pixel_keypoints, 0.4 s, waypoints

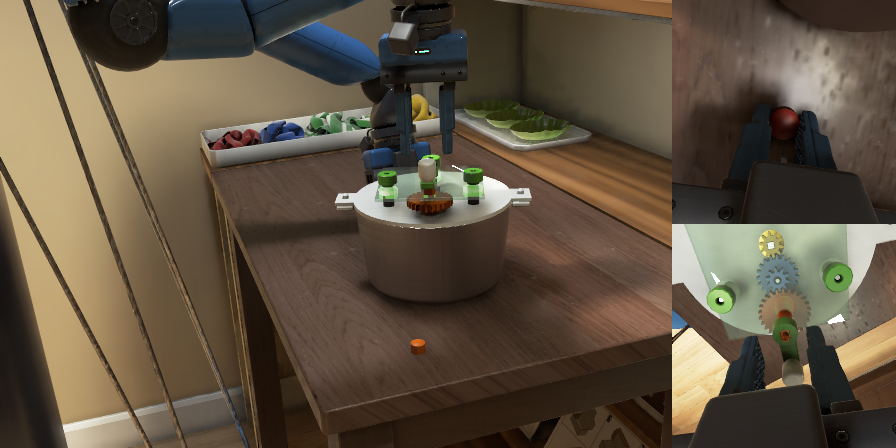R 105 -95 885, 8 93 36, 99 -2 -16, 36. L 109 3 1170, 15 99 7, -96 17 -22, 23. Base. Camera 447, -8 -93 -36

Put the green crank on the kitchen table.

R586237505 L558386500552506498588497501 B500500500
